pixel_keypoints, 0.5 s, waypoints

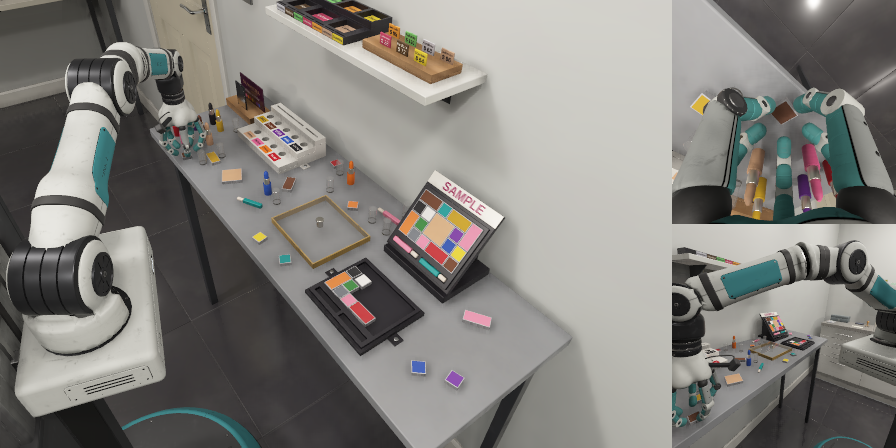R -437 -223 1430, -1 74 67, -41 -61 68, 42, tips 0 -28 147, 28 -9 147, 18 24 147, -17 23 147, -28 -9 147. Base. Camera 826, 0 -74 -67

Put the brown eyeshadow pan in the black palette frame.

R341335506352393513349385498t500512500i491503500m495493500r507491500l510504500 B500500500
